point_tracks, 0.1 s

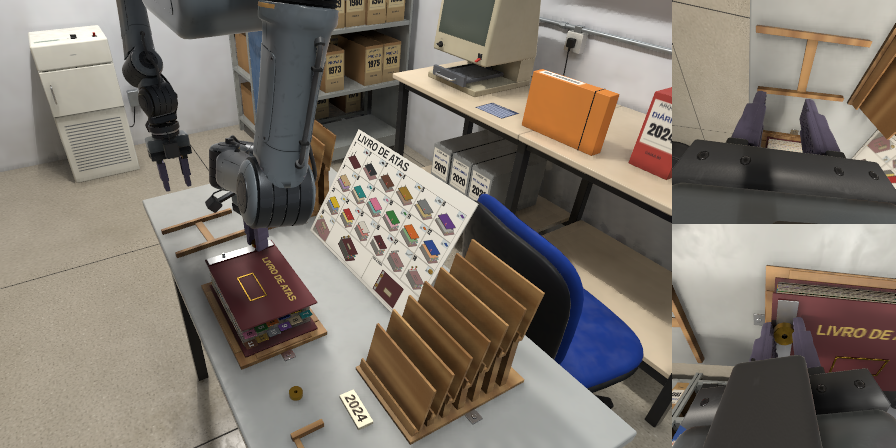R -179 39 1119, 0 82 57, 71 40 -58, 23. L -397 -103 1229, 7 89 45, 88 -27 40, 41. Base. Camera 773, 0 -82 -57
0: (251.2, 195.1, 1.051)
1: (250.8, 236.2, 1.132)
2: (262.4, 244.2, 1.107)
10: (165.4, 135.5, 1.175)
11: (188.3, 179.1, 1.241)
12: (163.7, 184.9, 1.217)
base: (0.000, 0.000, 0.000)

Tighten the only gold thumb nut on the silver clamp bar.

0: (251.7, 195.4, 1.052)
1: (255.9, 237.9, 1.128)
2: (257.2, 243.0, 1.112)
10: (165.5, 135.7, 1.174)
11: (188.4, 179.3, 1.241)
12: (163.8, 185.1, 1.217)
